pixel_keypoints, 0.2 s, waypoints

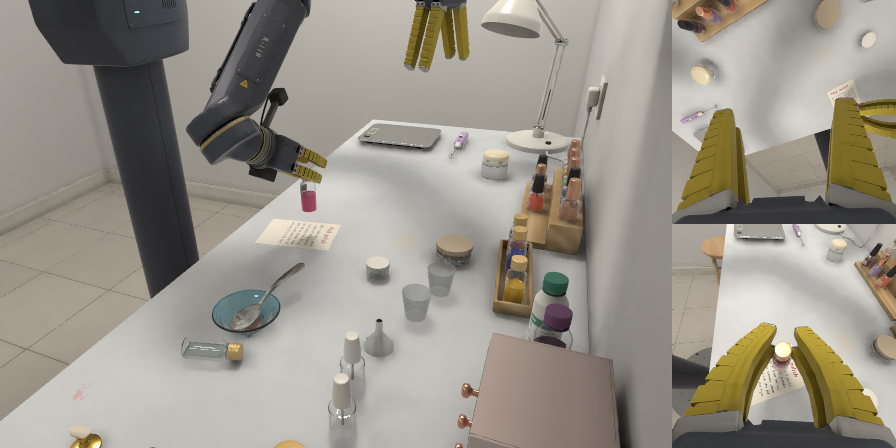R -48 -104 938, 50 14 85, 81 25 -52, 20. L 190 -297 926, 3 88 47, -66 37 -66, 110. Camera 481, -3 -88 -47

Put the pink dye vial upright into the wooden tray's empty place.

R444364468481391465493396468 L605157500
